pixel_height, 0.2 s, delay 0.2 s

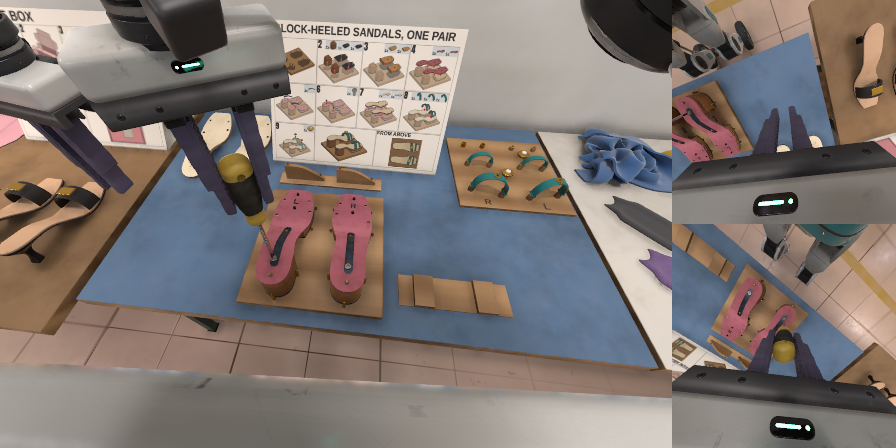R -104 229 201, 0 100 1, -92 0 -39, 32. L -343 289 285, 0 100 0, -95 0 31, 19. Head 3 55. Camera 470, 0 82 58, 100 0 0

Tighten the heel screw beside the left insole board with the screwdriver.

R247197236500500500468 L112180180
